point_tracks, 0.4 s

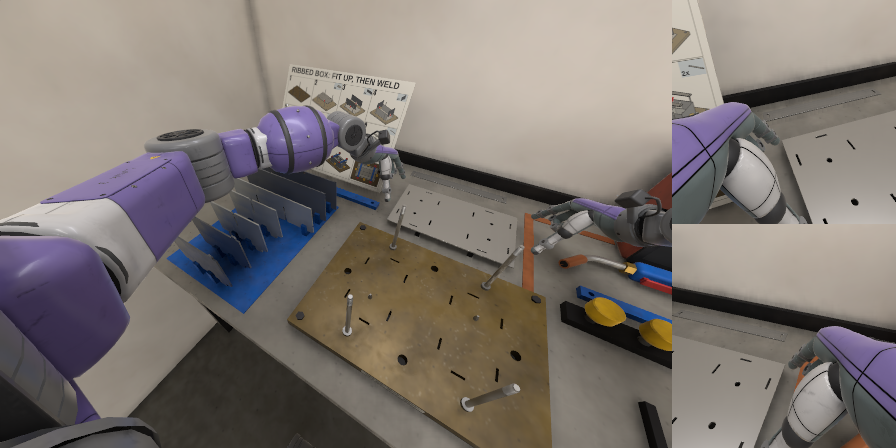R 443 16 503, -41 44 80, 51 -61 60, 72, tips 15 -12 123, 15 105 124, 6 44 74, -10 40 66. L 162 -104 622, 41 79 45, -51 61 -60, 72, tips 15 12 123, 15 -105 124, 6 -43 75, -10 -40 66. Base. Camera 432, 0 -70 -71
0: (611.7, 202.3, 0.407)
1: (536.8, 244.1, 0.476)
2: (536.2, 217.7, 0.531)
3: (0.015, -0.012, 0.123)
4: (0.015, 0.105, 0.124)
5: (0.006, 0.044, 0.074)
6: (-0.010, 0.040, 0.066)
10: (380.7, 142.4, 0.568)
11: (388.3, 193.5, 0.594)
12: (400.4, 176.4, 0.650)
13: (0.015, 0.012, 0.123)
14: (0.015, -0.105, 0.124)
15: (0.006, -0.043, 0.075)
16: (-0.010, -0.040, 0.066)
base: (0.000, 0.000, 0.000)

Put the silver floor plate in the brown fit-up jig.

0: (597.7, 211.6, 0.427)
1: (527.8, 250.6, 0.495)
2: (528.1, 224.4, 0.551)
4: (0.015, 0.106, 0.124)
10: (379.6, 153.9, 0.589)
11: (387.1, 202.6, 0.616)
12: (398.9, 185.3, 0.671)
14: (0.015, -0.106, 0.124)
